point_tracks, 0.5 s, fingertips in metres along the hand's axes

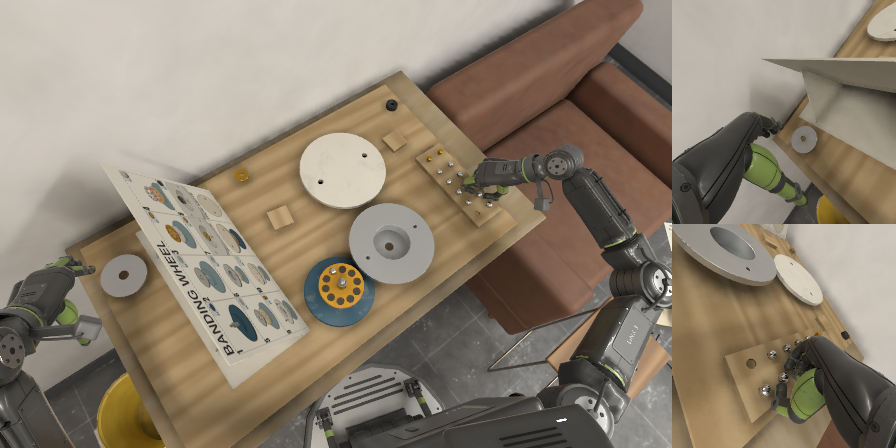R 364 -75 1030, -7 40 91, -94 -32 6, 11, tips 18 29 106, 18 65 108, 6 43 74, -10 40 66, -21 39 60. L -413 130 658, -7 40 91, 22 90 -38, 96, tips 15 12 123, 21 -106 124, 4 -106 125, -13 -107 122, -28 -104 102. Base. Camera 904, 8 -40 -91
0: (497.4, 169.7, 0.920)
1: (482.5, 195.9, 1.029)
2: (470.9, 192.1, 1.031)
3 thumb: (0.018, 0.029, 0.106)
4 index: (0.018, 0.065, 0.108)
5 middle: (0.006, 0.043, 0.074)
6 ring: (-0.010, 0.040, 0.066)
7 little: (-0.021, 0.039, 0.060)
10: (39.6, 283.1, 0.549)
11: (83.0, 338.0, 0.636)
12: (84.6, 269.0, 0.680)
13 thumb: (0.015, 0.012, 0.123)
14 index: (0.021, -0.106, 0.124)
15 middle: (0.004, -0.106, 0.125)
16 ring: (-0.013, -0.107, 0.122)
17 little: (-0.028, -0.104, 0.102)
base: (0.000, 0.000, 0.000)

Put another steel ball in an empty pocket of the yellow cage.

0: (497.2, 169.9, 0.921)
1: (481.2, 195.8, 1.030)
2: (471.8, 192.7, 1.031)
3 thumb: (0.018, 0.030, 0.106)
4 index: (0.019, 0.056, 0.108)
5 middle: (0.006, 0.044, 0.074)
7 little: (-0.021, 0.039, 0.059)
10: (39.8, 283.1, 0.548)
11: (83.1, 338.0, 0.636)
12: (84.6, 269.0, 0.680)
